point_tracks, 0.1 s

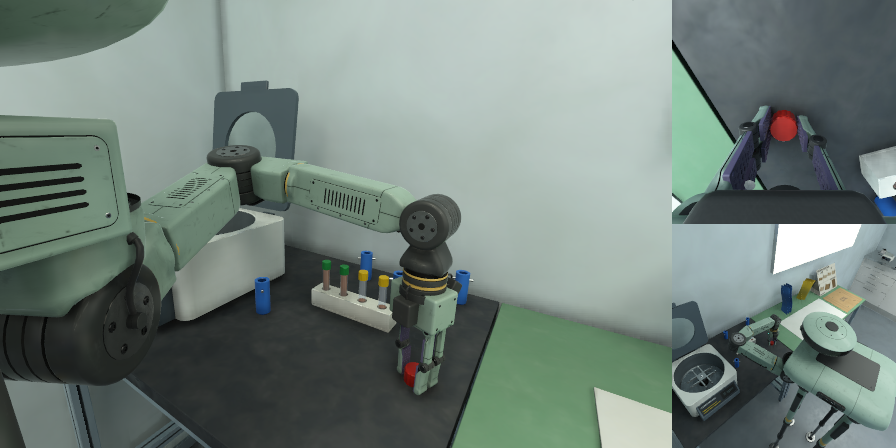R 125 232 528, -2 96 28, -60 -24 77, 32. Base. Camera 385, 2 -96 -27
0: (421.0, 301.0, 0.495)
1: (427.1, 378.5, 0.508)
2: (401.5, 359.6, 0.548)
base: (0.000, 0.000, 0.000)

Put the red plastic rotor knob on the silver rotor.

0: (421.3, 298.6, 0.493)
1: (419.3, 370.3, 0.519)
2: (409.0, 362.9, 0.535)
